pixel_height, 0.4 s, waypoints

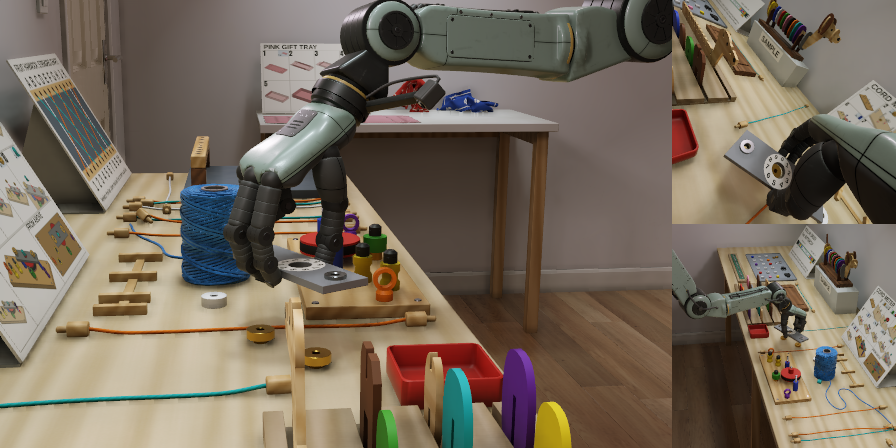R -41 235 896, 1 100 0, -82 1 -57, 48, tips 19 22 149, 30 89 150, 8 90 150, -13 51 67. Camera 318, 0 21 98, 100 -1 0

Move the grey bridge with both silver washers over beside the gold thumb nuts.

R285291062500491501485t502525495i499487497m499489497r500500500
